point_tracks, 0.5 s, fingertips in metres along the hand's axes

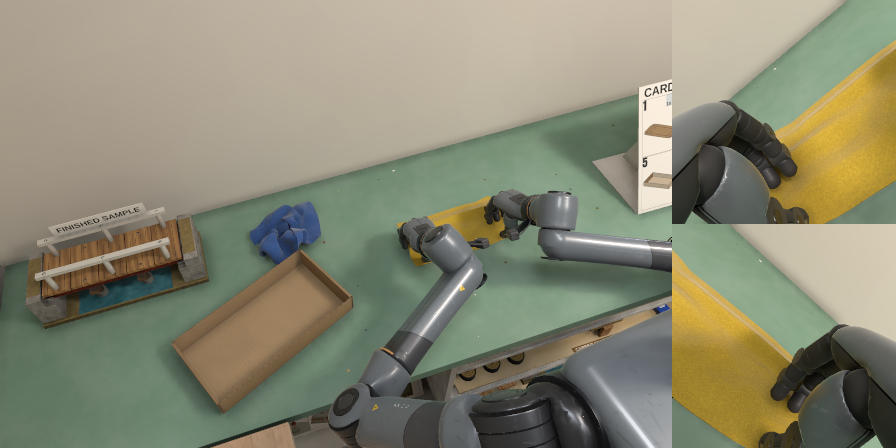R 383 4 1267, 2 54 84, -39 -77 51, 28, tips 17 25 123, 26 69 125, 6 69 124, -15 70 121. L 197 59 1236, 3 54 84, 31 80 -52, 27, tips 17 -25 123, 26 -69 124, 6 -69 124, -15 -69 121. Camera 1027, -7 -63 -77
0: (510.2, 194.7, 1.166)
1: (503.1, 232.4, 1.255)
2: (492.1, 216.9, 1.279)
3 thumb: (0.017, 0.025, 0.123)
4 index: (0.026, 0.069, 0.125)
5 middle: (0.006, 0.069, 0.124)
6 ring: (-0.015, 0.070, 0.121)
10: (426.4, 220.5, 1.135)
11: (424.7, 257.1, 1.224)
12: (416.7, 240.3, 1.249)
13 thumb: (0.017, -0.025, 0.123)
14 index: (0.026, -0.069, 0.124)
15 middle: (0.006, -0.069, 0.124)
16 ring: (-0.015, -0.069, 0.121)

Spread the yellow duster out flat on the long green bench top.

0: (511.6, 196.7, 1.165)
1: (504.4, 234.4, 1.254)
2: (493.3, 218.7, 1.278)
3 thumb: (0.017, 0.024, 0.124)
5 middle: (0.006, 0.069, 0.125)
6 ring: (-0.014, 0.070, 0.121)
10: (427.7, 223.7, 1.135)
11: (425.9, 260.1, 1.223)
12: (417.8, 243.2, 1.248)
14 index: (0.026, -0.068, 0.124)
